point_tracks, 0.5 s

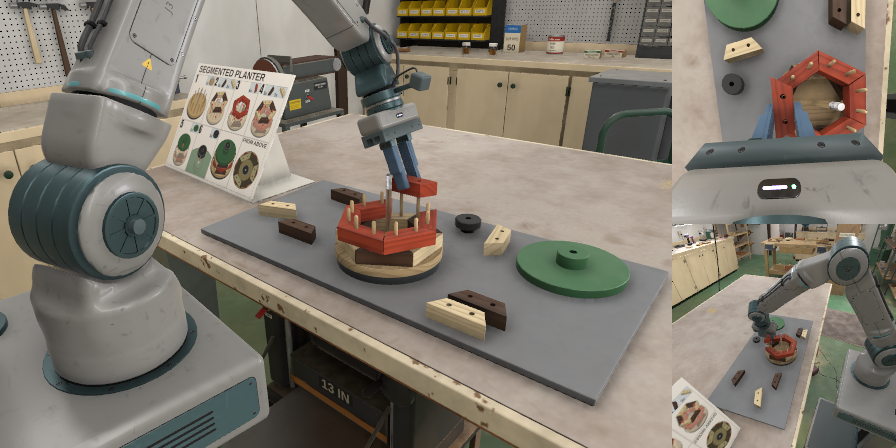R 123 -76 870, 33 94 14, -65 33 -68, 27. Base. Camera 426, -4 -91 -41
0: (385.0, 110.5, 0.853)
1: (414.5, 174.9, 0.886)
2: (399.3, 182.3, 0.854)
base: (0.000, 0.000, 0.000)

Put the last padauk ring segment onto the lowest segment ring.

0: (384.8, 132.8, 0.868)
1: (412.5, 196.2, 0.898)
2: (400.3, 202.6, 0.872)
